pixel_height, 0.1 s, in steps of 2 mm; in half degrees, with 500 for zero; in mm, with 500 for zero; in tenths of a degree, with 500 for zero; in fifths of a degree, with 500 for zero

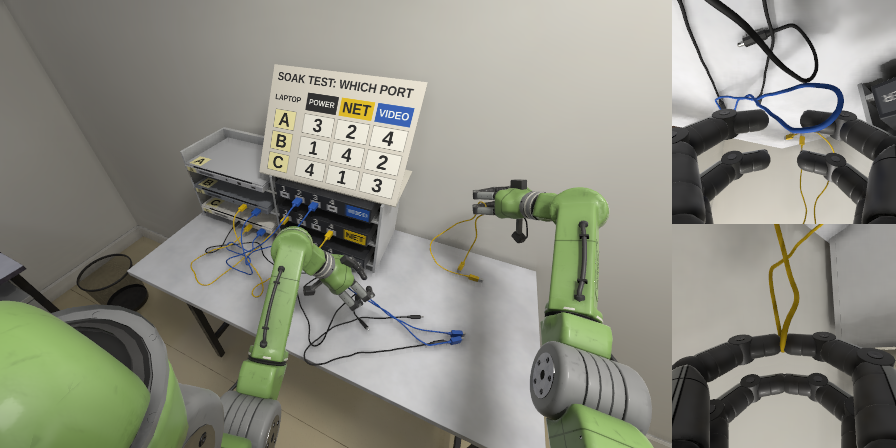R 383 460 622, -23 50 83, -97 0 -26, 0, tips 18 -8 131, 18 7 131, -18 5 131, -18 -5 131. L 69 617 450, 62 77 17, -26 0 97, 22, tips 19 19 131, 18 -19 131, -18 -19 130, -18 19 130. Base. Head 25 41. Camera 1540, 0 66 75, 100 0 0

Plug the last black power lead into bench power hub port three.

R481197540t500514491i500479486m500481486r500520486 L362287461500500500499t500500500i500500500m500500500r500500500 B500500500 E499500
